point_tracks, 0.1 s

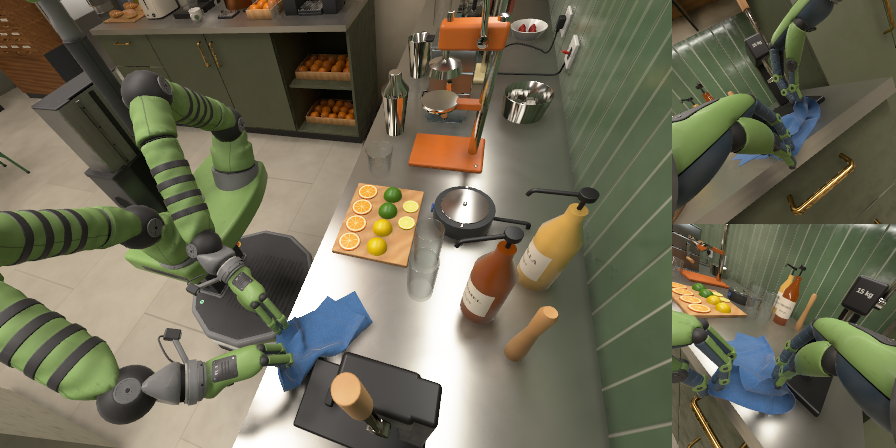R -113 272 630, 46 36 81, 86 -43 -29, 0, tips 14 36 146, 23 45 144, 6 47 144. L -136 235 739, 50 77 40, -61 -1 80, 7, tips 15 -29 147, 23 -52 144, 6 -51 144. Camera 707, -14 -62 -77
0: (234.3, 360.5, 0.532)
1: (273.7, 362.5, 0.633)
2: (281.9, 359.4, 0.627)
3: (0.014, 0.036, 0.146)
4: (0.023, 0.045, 0.144)
5: (0.006, 0.047, 0.144)
10: (244.2, 289.0, 0.692)
11: (273.4, 323.2, 0.750)
12: (278.9, 326.4, 0.728)
13: (0.015, -0.029, 0.147)
14: (0.023, -0.052, 0.144)
15: (0.006, -0.051, 0.144)

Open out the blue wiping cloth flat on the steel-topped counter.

0: (234.1, 360.5, 0.532)
1: (273.6, 362.5, 0.633)
2: (281.8, 359.4, 0.627)
3: (0.016, 0.052, 0.144)
4: (0.021, 0.036, 0.140)
5: (0.005, 0.041, 0.141)
10: (247.1, 289.9, 0.679)
11: (274.2, 323.3, 0.744)
12: (278.8, 326.2, 0.729)
13: (0.015, -0.031, 0.146)
14: (0.023, -0.046, 0.143)
15: (0.006, -0.045, 0.143)
